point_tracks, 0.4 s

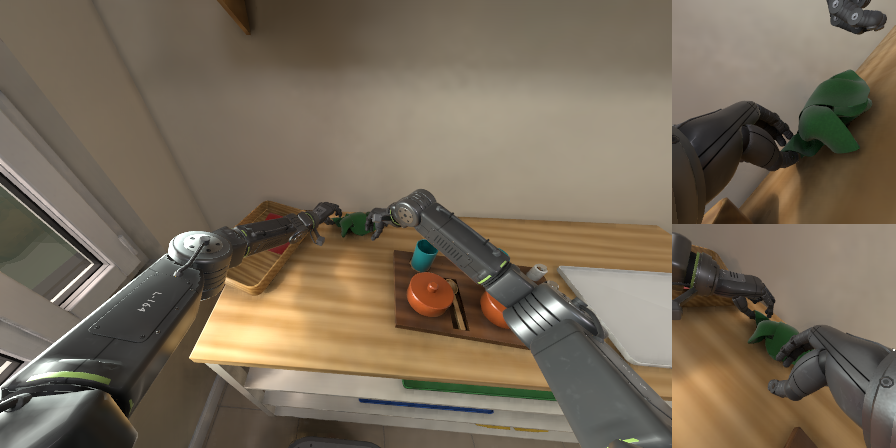R 108 26 684, -25 73 63, -17 -68 72, 26, tips 12 20 104, 20 58 105, 5 58 105, -8 34 55, -18 33 50. L 0 -21 807, 39 25 88, -49 87 -4, 15, tips 13 -26 105, 20 -54 105, 5 -53 105, -8 -33 55, -18 -33 50. Base. Head 4 42. Camera 1417, 0 -74 -67
0: (385.9, 200.2, 0.608)
1: (372.7, 237.0, 0.668)
2: (368.4, 226.3, 0.701)
3: (0.012, 0.020, 0.104)
4: (0.020, 0.058, 0.105)
5: (0.005, 0.058, 0.105)
6: (-0.008, 0.034, 0.055)
7: (-0.018, 0.033, 0.050)
10: (319.9, 206.5, 0.701)
11: (332.5, 221.4, 0.807)
12: (337.3, 212.9, 0.808)
13: (0.013, -0.026, 0.105)
14: (0.020, -0.054, 0.105)
15: (0.005, -0.053, 0.105)
16: (-0.008, -0.033, 0.055)
17: (-0.018, -0.033, 0.050)
base: (0.000, 0.000, 0.000)
head: (0.070, 0.732)

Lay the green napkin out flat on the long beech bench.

0: (386.0, 200.2, 0.608)
1: (372.7, 237.0, 0.668)
2: (368.5, 226.3, 0.701)
3: (0.012, 0.019, 0.104)
4: (0.020, 0.059, 0.105)
5: (0.005, 0.059, 0.105)
6: (-0.008, 0.034, 0.056)
7: (-0.018, 0.033, 0.051)
10: (318.2, 208.7, 0.699)
11: (332.5, 220.7, 0.805)
12: (335.2, 215.9, 0.805)
13: (0.013, -0.035, 0.105)
14: (0.020, -0.046, 0.105)
15: (0.005, -0.044, 0.106)
17: (-0.018, -0.032, 0.050)
